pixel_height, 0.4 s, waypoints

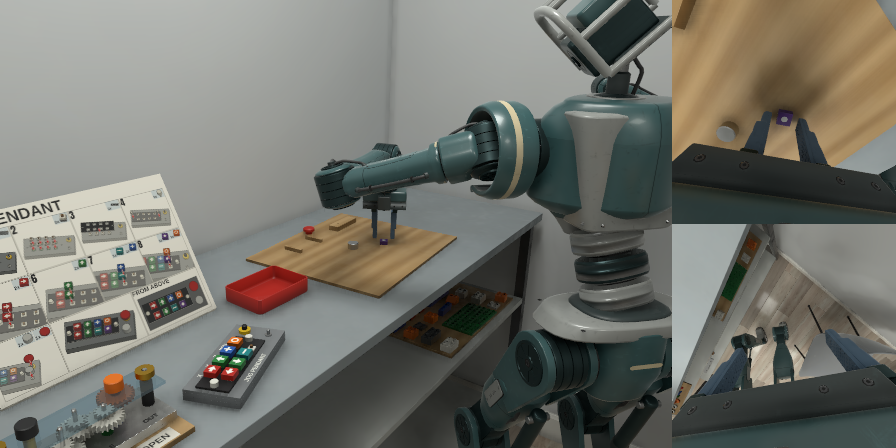R 662 344 1420, 0 100 0, 98 0 18, 110. L 127 512 1410, 0 100 0, 99 0 -11, 35. Base. Camera 549, 0 33 95, 100 0 0

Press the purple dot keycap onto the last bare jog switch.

L383236028500502500500 B500500500
